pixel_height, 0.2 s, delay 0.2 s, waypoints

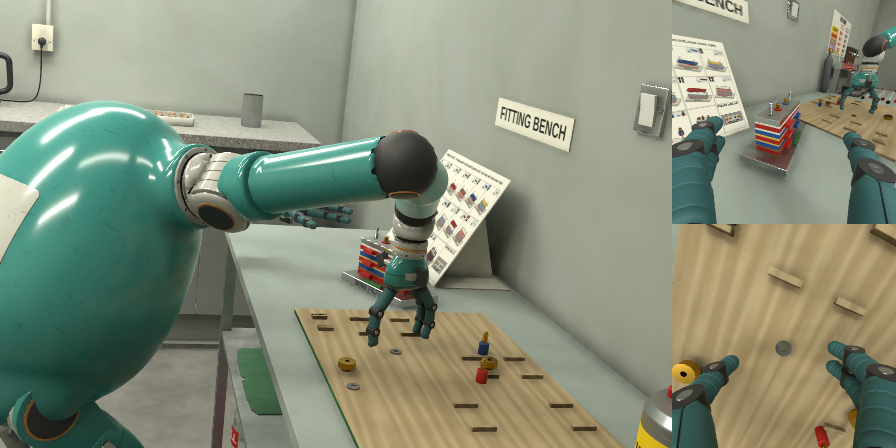R 171 535 1410, 0 100 0, 80 0 61, 97, tips 0 -59 146, 12 55 147, -12 55 147. L 33 454 1877, 84 9 -54, -54 0 -84, 126, tips 0 75 145, 12 -74 147, -12 -74 147. Base. Camera 583, 3 24 97, 99 -11 0

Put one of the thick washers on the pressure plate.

R397334043499501499485t500506500i500489500m500489500 L328219129500499500500 B500500500
